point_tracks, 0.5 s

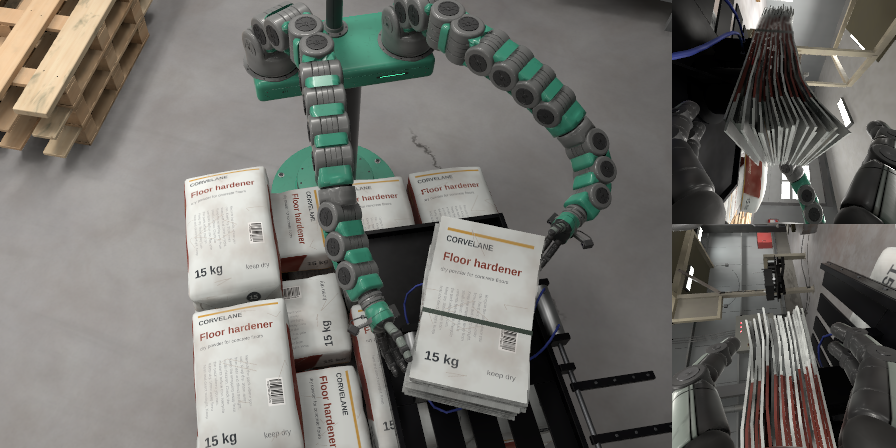R 154 317 1471, 43 82 -38, -7 44 89, 100, tips 0 -58 145, 12 59 147, -12 59 147. L 503 77 1593, -69 60 -40, 1 -55 -84, 126, tips 0 95 131, 12 -92 135, -12 -92 135. Camera 2250, 1 -54 -84
0: (378.4, 315.3, 1.516)
1: (406.4, 354.4, 1.418)
2: (398.0, 367.5, 1.525)
3: (0.000, -0.058, 0.145)
4: (0.012, 0.059, 0.147)
5: (-0.012, 0.059, 0.147)
10: (564.0, 225.1, 1.641)
11: (546.0, 238.7, 1.532)
12: (529.6, 268.4, 1.655)
13: (0.000, 0.095, 0.131)
14: (0.012, -0.092, 0.135)
15: (-0.012, -0.092, 0.135)

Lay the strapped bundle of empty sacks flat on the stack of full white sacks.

0: (392.8, 324.0, 1.504)
1: (421.1, 364.7, 1.410)
2: (412.7, 376.1, 1.506)
3: (0.000, -0.054, 0.145)
4: (0.012, 0.050, 0.147)
5: (-0.012, 0.049, 0.147)
10: (554.0, 232.7, 1.629)
11: (535.1, 247.1, 1.520)
12: (519.4, 276.3, 1.643)
13: (0.000, 0.087, 0.138)
14: (0.012, -0.082, 0.142)
15: (-0.012, -0.082, 0.142)
